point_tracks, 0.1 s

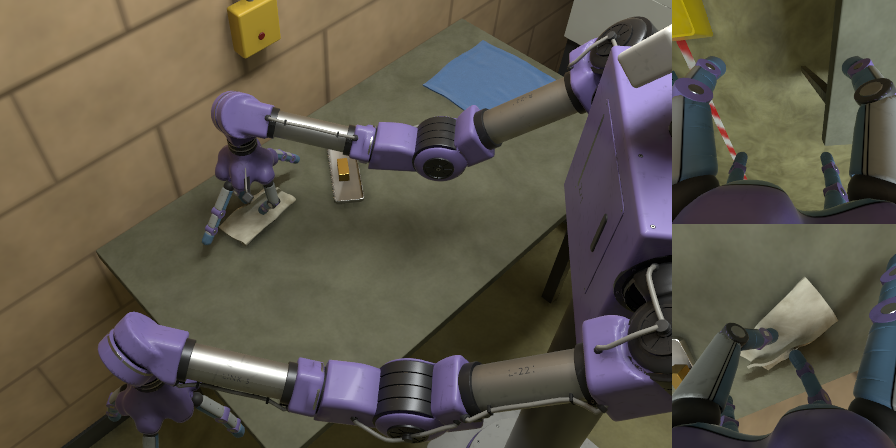R -184 -48 1566, 3 61 79, -79 -47 40, 30, tips 0 -25 179, 146 0 157, 0 25 179, -146 0 157. L -278 342 1204, 3 62 79, 14 -78 61, 195, tips 0 110 179, 110 0 179, 0 -110 179, -110 0 179. Camera 1244, -3 -61 -79
0: (246.0, 165.1, 1.471)
1: (261.3, 206.6, 1.556)
2: (244.7, 196.4, 1.576)
3: (0.000, -0.025, 0.179)
4: (0.146, 0.000, 0.157)
5: (0.000, 0.025, 0.179)
6: (-0.146, 0.000, 0.157)
10: (158.7, 391.3, 1.110)
11: (190.9, 364.3, 1.270)
12: (155.9, 483.7, 1.139)
13: (0.000, 0.110, 0.179)
14: (0.110, 0.000, 0.179)
15: (0.000, -0.110, 0.179)
16: (-0.110, 0.000, 0.179)

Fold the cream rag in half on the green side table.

0: (240.4, 155.1, 1.453)
1: (255.7, 197.9, 1.537)
2: (240.0, 187.0, 1.558)
4: (0.145, 0.000, 0.158)
6: (-0.146, 0.000, 0.158)
10: (158.7, 391.3, 1.110)
11: (190.9, 364.3, 1.269)
12: (156.0, 483.7, 1.139)
